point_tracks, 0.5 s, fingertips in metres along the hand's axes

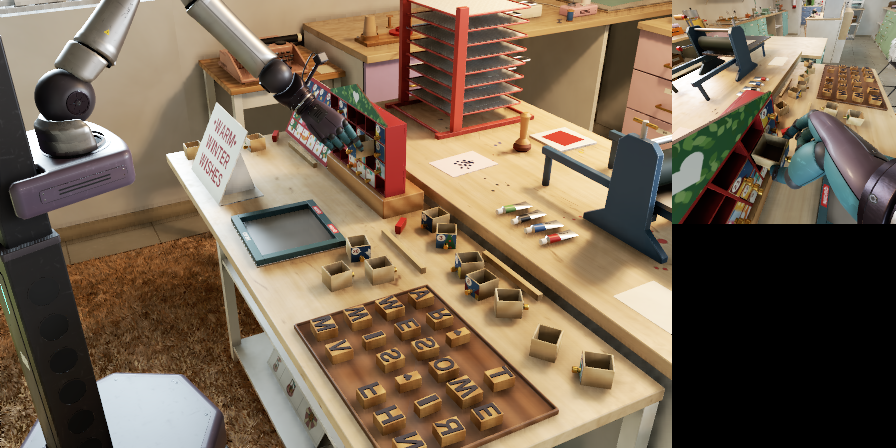R 41 -189 1606, 57 53 63, 46 43 -78, 25, tips 15 19 124, 15 73 125, 6 45 63, -10 42 56, -22 42 51. Base. Camera 788, -3 -87 -49
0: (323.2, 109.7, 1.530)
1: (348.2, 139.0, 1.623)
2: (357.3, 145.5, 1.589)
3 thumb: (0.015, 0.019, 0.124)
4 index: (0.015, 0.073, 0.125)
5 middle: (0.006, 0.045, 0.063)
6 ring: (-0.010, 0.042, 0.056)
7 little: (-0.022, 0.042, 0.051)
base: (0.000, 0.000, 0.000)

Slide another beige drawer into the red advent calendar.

0: (329.3, 108.5, 1.536)
1: (355.4, 138.9, 1.623)
2: (361.5, 143.2, 1.600)
3 thumb: (0.016, 0.031, 0.122)
4 index: (0.016, 0.062, 0.123)
6 ring: (-0.010, 0.043, 0.055)
7 little: (-0.021, 0.041, 0.051)
